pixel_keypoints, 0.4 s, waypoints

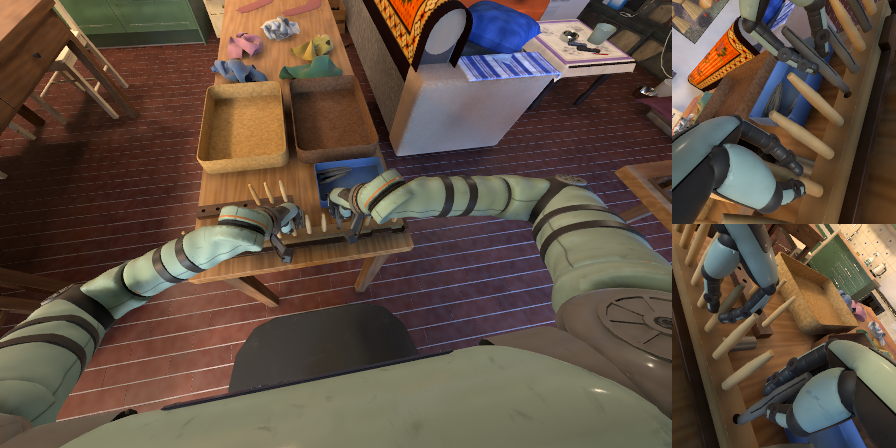R 9 -22 556, -2 46 89, -64 -69 34, 0, tips 11 33 103, 23 48 106, 5 40 103. L -110 8 569, -2 42 91, -39 83 -40, 3, tips 13 -31 104, 20 -44 104, 6 -48 105. Base. Camera 594, 2 -46 -89

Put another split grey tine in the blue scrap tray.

R506440499505489499500481499t503513495i495488495m500498499 L447469504455508506458501501t500481492i498507497m499512494 B500499500
